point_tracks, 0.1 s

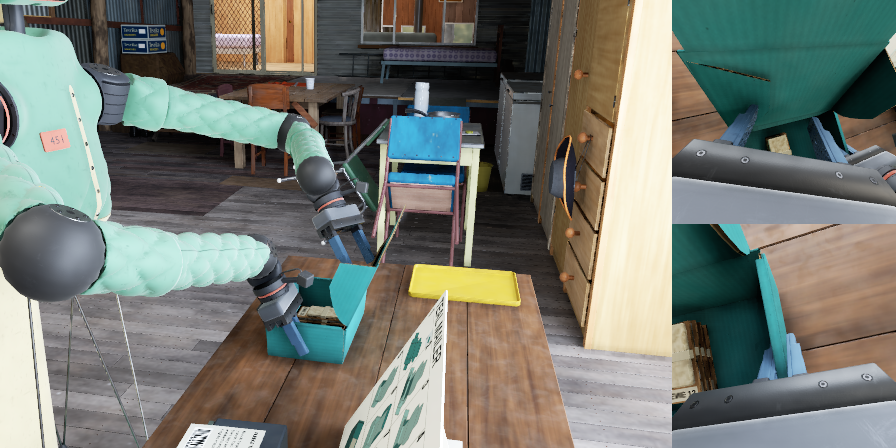R -66 246 1264, 44 88 17, -21 29 -93, 9. L 47 78 1346, 44 88 -18, -61 14 -78, 70. Base. Camera 646, 1 -95 -30
0: (274.5, 294.3, 1.243)
1: (304.0, 342.3, 1.278)
2: (300.2, 349.2, 1.250)
10: (332.7, 210.0, 1.368)
11: (344.5, 263.3, 1.310)
12: (369.1, 255.7, 1.381)
base: (0.000, 0.000, 0.000)

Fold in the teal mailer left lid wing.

0: (274.2, 295.2, 1.244)
1: (303.2, 344.1, 1.275)
2: (300.8, 348.8, 1.256)
10: (333.1, 210.2, 1.368)
11: (345.0, 263.4, 1.310)
12: (369.6, 255.8, 1.381)
